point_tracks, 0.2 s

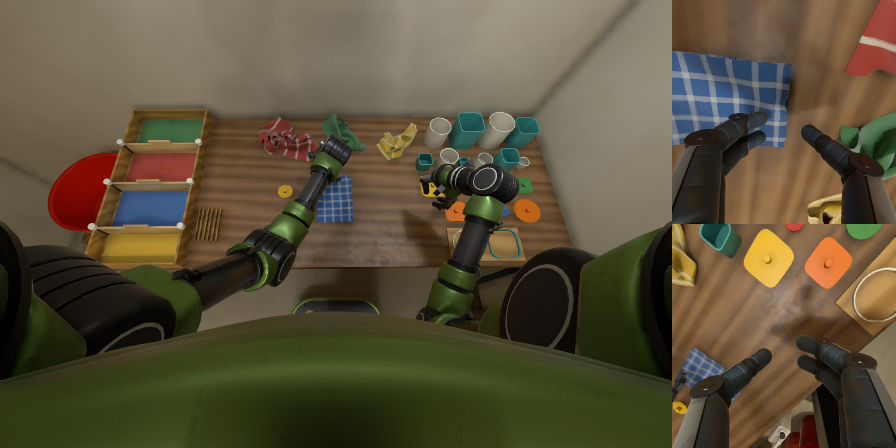R 288 -84 806, 0 22 97, 70 70 -16, 26, tips 0 -22 146, 12 21 147, -12 21 147. L -5 -193 978, 0 32 95, -5 -95 32, 36, tips 0 27 146, 12 -26 146, -12 -27 147. Base. Head 0 69. Camera 905, 0 -36 -93
0: (448.0, 179.7, 0.689)
1: (425.9, 189.7, 0.810)
2: (437.5, 200.2, 0.803)
3: (0.000, -0.022, 0.146)
4: (0.012, 0.021, 0.147)
5: (-0.012, 0.021, 0.147)
10: (333.3, 150.7, 0.864)
11: (333.2, 162.8, 0.986)
12: (333.9, 176.6, 0.969)
13: (0.000, 0.027, 0.146)
14: (0.012, -0.026, 0.146)
15: (-0.012, -0.027, 0.147)
base: (0.000, 0.000, 0.000)
head: (0.000, 1.200)

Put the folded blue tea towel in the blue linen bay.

0: (447.9, 179.7, 0.689)
1: (425.8, 189.7, 0.810)
2: (437.4, 200.2, 0.802)
10: (333.2, 160.6, 0.832)
11: (333.1, 171.6, 0.955)
12: (333.8, 186.2, 0.938)
14: (0.012, -0.026, 0.147)
head: (0.000, 1.199)
